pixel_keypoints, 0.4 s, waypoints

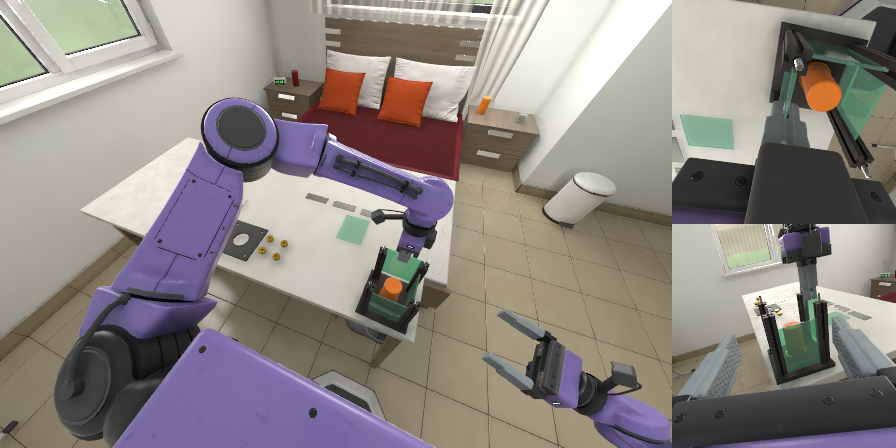R 330 226 460, -77 -51 37, 63 -60 49, 94. L 178 83 597, 0 64 77, -42 70 -58, 3. Base. Camera 688, 0 -63 -77

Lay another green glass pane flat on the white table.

R730734500 L596427268576499304580485317 B500500500
